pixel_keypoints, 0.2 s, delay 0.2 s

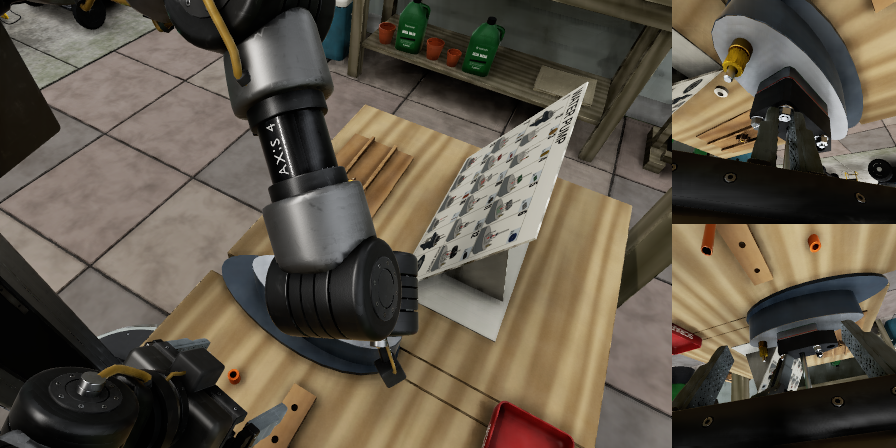R -112 174 466, 31 15 94, -80 -49 35, 110. L 16 105 589, -12 20 97, -99 8 -13, 12. Base. Camera 1468, 5 -63 -77

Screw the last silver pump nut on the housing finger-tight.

R324771501442787501359679501 L508603502503606507517610497 B500500500
